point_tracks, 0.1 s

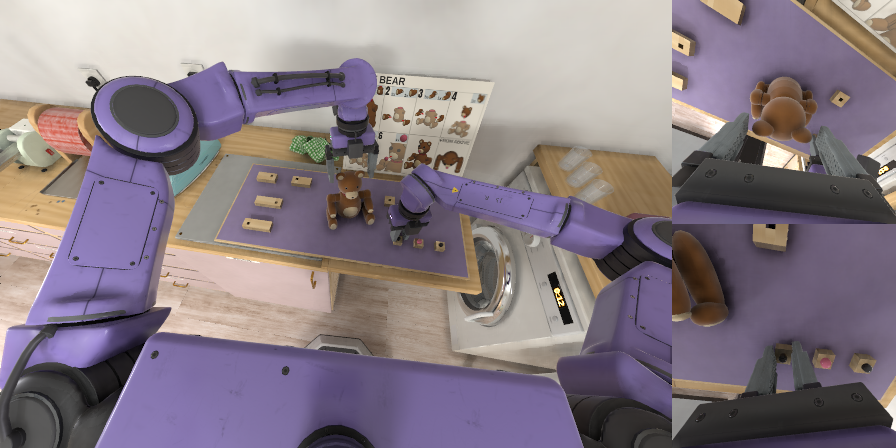R 183 31 661, 0 53 85, 99 -13 8, 24. L 39 -131 601, 3 64 77, 99 -14 8, 94. Base. Head 6 58. Camera 615, 0 -53 -85
0: (410.1, 209.7, 0.559)
1: (391.1, 234.8, 0.659)
2: (405.9, 232.7, 0.662)
10: (351.2, 129.5, 0.509)
11: (371.2, 170.4, 0.606)
12: (328.5, 175.7, 0.597)
base: (0.000, 0.000, 0.000)
head: (0.101, 1.014)

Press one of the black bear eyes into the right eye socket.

0: (409.9, 209.7, 0.559)
1: (390.9, 234.8, 0.659)
2: (405.7, 232.7, 0.662)
10: (351.2, 129.6, 0.508)
11: (371.2, 170.5, 0.605)
12: (328.5, 175.8, 0.596)
head: (0.100, 1.013)
